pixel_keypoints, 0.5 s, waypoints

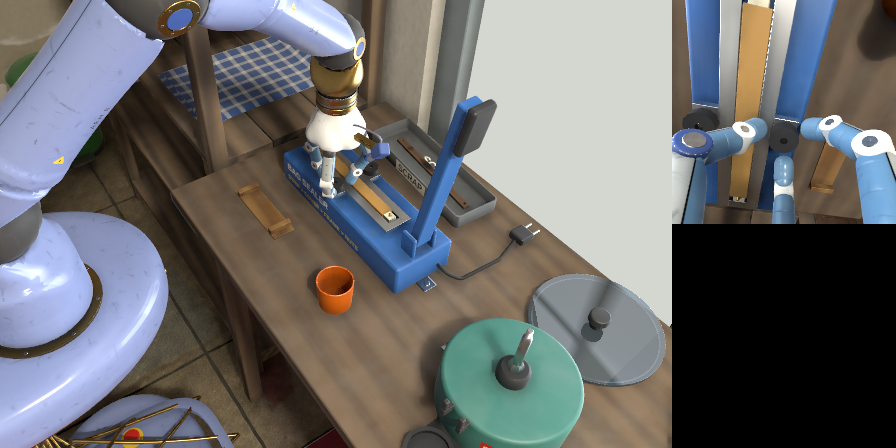R -1 -72 991, -1 68 73, -96 19 -19, 34, tips 0 -25 146, 21 13 146, -22 12 146. Base. Camera 1562, 0 -69 -73

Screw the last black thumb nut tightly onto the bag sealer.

R499346501511431500485438503t500507500i495496499m505497499 B500500500
